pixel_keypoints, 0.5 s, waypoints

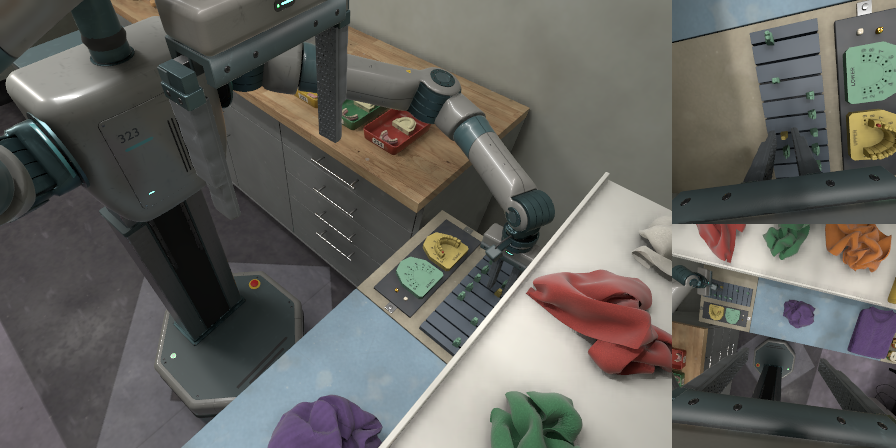R -51 -60 390, 0 63 77, -65 59 -48, 128. L 393 152 977, 7 68 73, -71 -48 52, 28. Base. Camera 914, 0 -63 -77

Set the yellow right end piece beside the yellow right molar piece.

R429222499 L671555516651591514668608514 B500500500
